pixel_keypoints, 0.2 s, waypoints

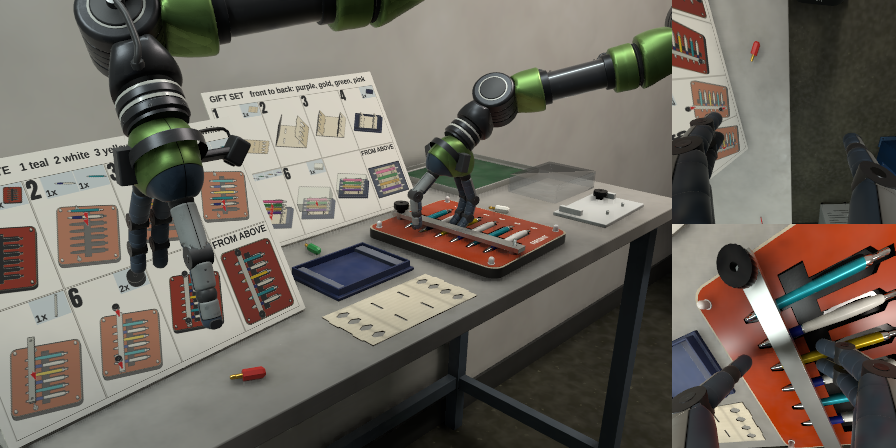R 184 -5 1191, -14 95 28, 90 0 44, 70, tips 0 -44 145, 12 43 146, -12 43 147. L -149 54 618, 1 94 34, 57 27 -77, 126, tips 0 75 145, 12 -74 147, -12 -74 147. Base. Camera 449, -1 -94 -34

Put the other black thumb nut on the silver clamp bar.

R614388498579485497623486499t500499500i500504500m500500500 L328398500 B500500500
